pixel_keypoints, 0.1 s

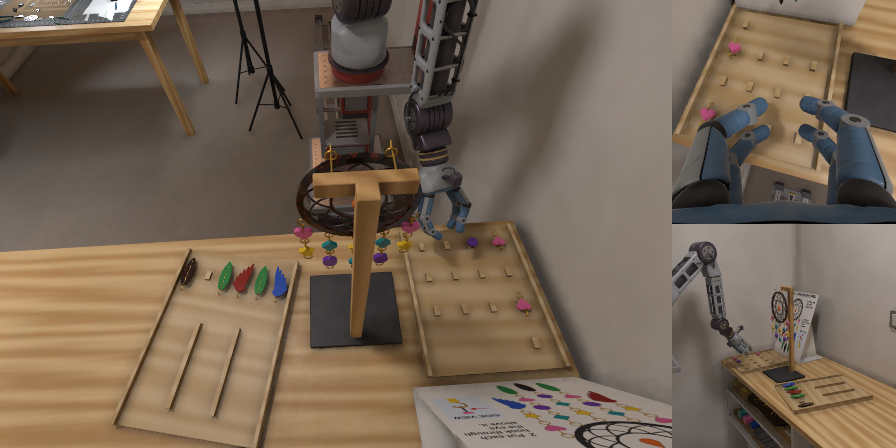R 245 9 753, 23 93 28, -95 28 -15, 35, tips 18 -25 147, 18 25 147, -18 25 147, -18 -25 146. Base. Camera 1551, -2 -56 -83

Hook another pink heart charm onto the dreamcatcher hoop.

R607428518620495539601504541t500501500i500500500m500500500r500500500 B500500500
